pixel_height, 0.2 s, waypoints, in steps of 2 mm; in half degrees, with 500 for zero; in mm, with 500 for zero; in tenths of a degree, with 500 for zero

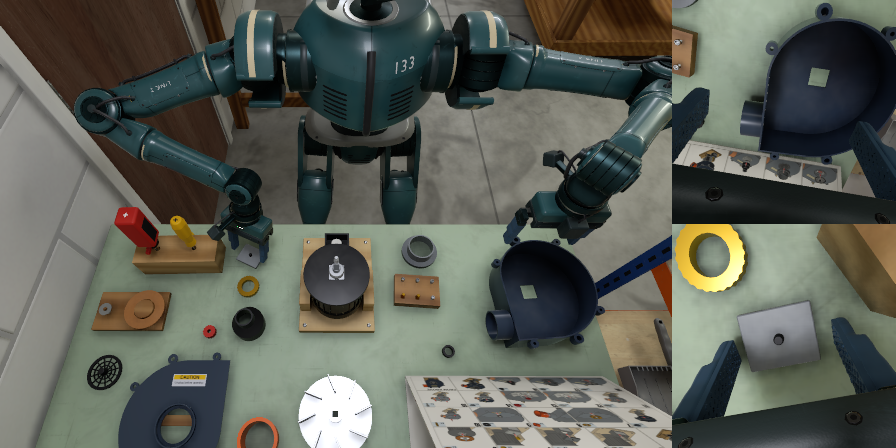R -219 847 410, -11 97 -23, -90 0 43, 72. L 384 643 338, 0 100 0, 100 0 -2, 110. Base. Camera 1635, -1 87 50, 100 1 0

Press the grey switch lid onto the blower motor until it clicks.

R249251390 L540236496 B500500500
